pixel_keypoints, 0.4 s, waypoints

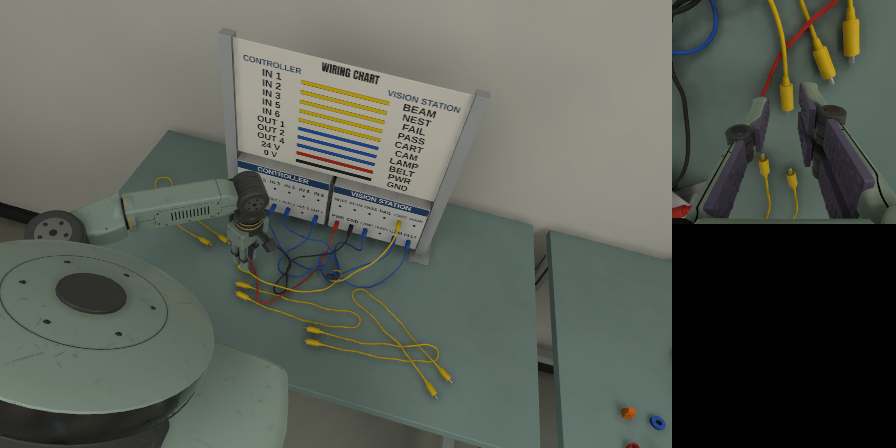R -223 83 1199, -17 61 78, -64 53 -56, 25. Base. Camera 1041, 12 -65 -75

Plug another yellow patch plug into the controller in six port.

R409500502413535503399549503 B500500500
